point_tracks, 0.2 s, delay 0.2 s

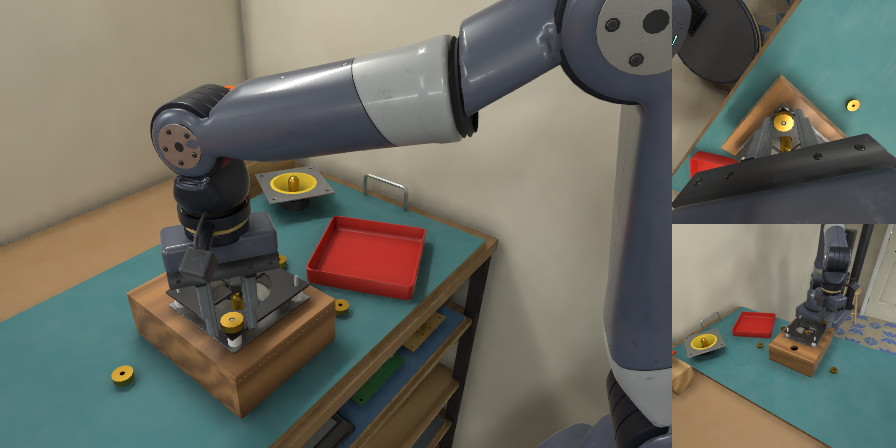R -118 107 560, 0 85 52, -95 17 -27, 32. Camera 511, 0 -85 -53
0: (216.8, 228.0, 0.497)
1: (253.4, 312.8, 0.567)
2: (207.1, 323.3, 0.553)

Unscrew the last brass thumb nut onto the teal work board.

0: (216.9, 227.2, 0.496)
1: (249.1, 325.2, 0.548)
2: (213.2, 309.5, 0.570)
